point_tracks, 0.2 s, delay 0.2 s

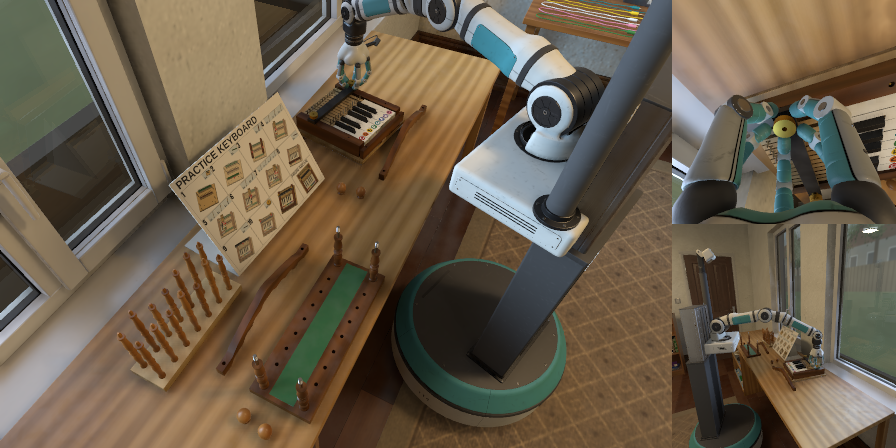R 57 -495 1594, 0 63 77, -33 73 -60, 35, tips 0 -25 146, 24 -8 146, 15 21 146, -15 21 147, -24 -8 146. Base. Camera 1017, 0 -63 -77
0: (352.6, 48.8, 1.501)
1: (353.8, 76.5, 1.610)
2: (349.0, 85.1, 1.578)
3: (0.000, -0.025, 0.146)
4: (0.024, -0.008, 0.146)
5: (0.015, 0.021, 0.146)
6: (-0.015, 0.021, 0.147)
7: (-0.024, -0.008, 0.146)
base: (0.000, 0.000, 0.000)

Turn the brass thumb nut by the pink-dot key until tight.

0: (352.6, 48.8, 1.501)
1: (349.0, 77.3, 1.608)
2: (354.0, 84.3, 1.581)
3: (0.000, -0.020, 0.146)
4: (0.020, -0.006, 0.146)
5: (0.013, 0.017, 0.146)
6: (-0.012, 0.017, 0.147)
7: (-0.020, -0.007, 0.146)
